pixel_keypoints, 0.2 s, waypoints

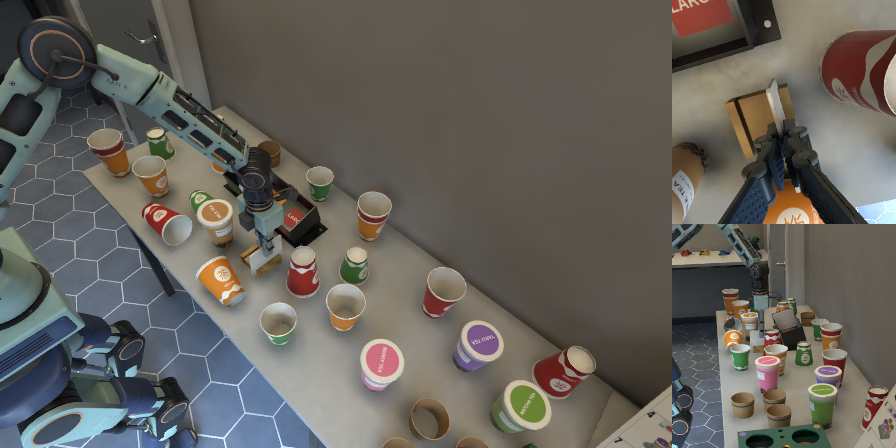R -181 63 1002, -6 62 78, 72 57 -40, 3. Base. Camera 915, 6 -63 -78

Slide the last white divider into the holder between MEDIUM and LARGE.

R424460455426507458430512460 B500500500
